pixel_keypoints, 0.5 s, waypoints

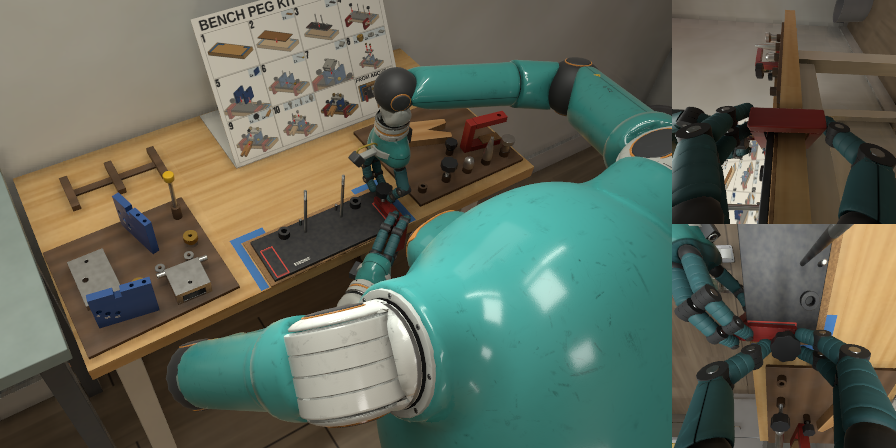R 92 -65 1219, -2 65 76, -59 -62 51, 24, tips 0 -21 145, 12 20 146, -12 21 146. L 118 18 1234, 43 -67 60, -4 65 76, 70, tips 0 47 145, 12 -41 147, -12 -40 147. Base. Camera 934, 3 -66 -75

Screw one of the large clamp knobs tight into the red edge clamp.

R551377499543455501549440497t500512495i500491497m500490497 L535580500557531495562493504t500475497i500517498m500517498 B500500500
